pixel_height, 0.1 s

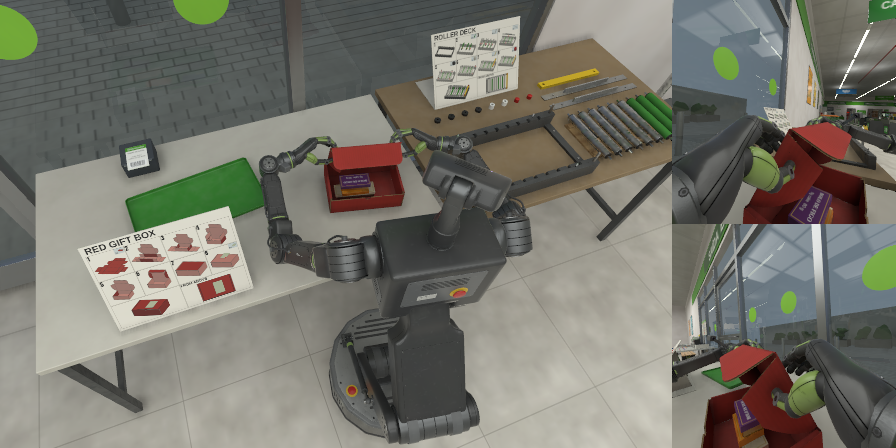R 240 1133 1070, -84 46 -28, -53 -61 59, 34, tips 16 30 123, 21 79 126, 4 79 125, -12 83 122, -28 86 109. L 11 1132 1036, 89 45 1, -31 62 -72, 24, tips 17 -35 121, 21 -75 125, 4 -73 124, -12 -79 122, -27 -80 109. Base. Camera 1319, 2 83 55, 100 -2 0

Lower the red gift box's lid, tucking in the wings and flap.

R396156168498495491505t499497501i500501500m500499500r500497500l500497500 L332163166494505509502t497507503i499504500m500502501r500509500l500508499 B500500500
